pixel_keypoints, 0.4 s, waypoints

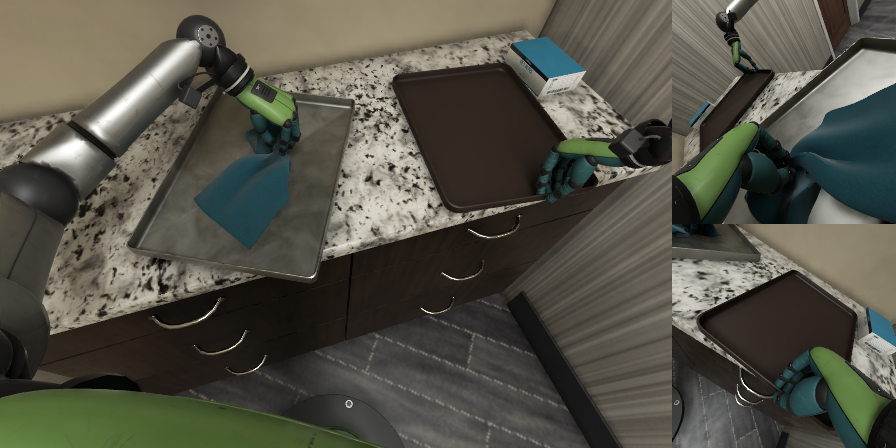R 388 -58 625, -13 69 71, -34 -71 62, 3, tips 15 37 125, 21 56 126, 4 54 126, -13 51 122, -28 54 109. L -111 -151 683, 2 54 84, -97 -18 14, 0, tips 17 -36 125, 21 -51 126, 4 -49 124, -12 -45 121, -28 -50 109. Camera 518, 0 -54 -84

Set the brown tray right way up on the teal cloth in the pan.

R753367501713458503706449498t505537482i498477490m500491495r500495499l500496500 L433310502432384505456389499t497514500i500482500m500478502r500479501l500479500
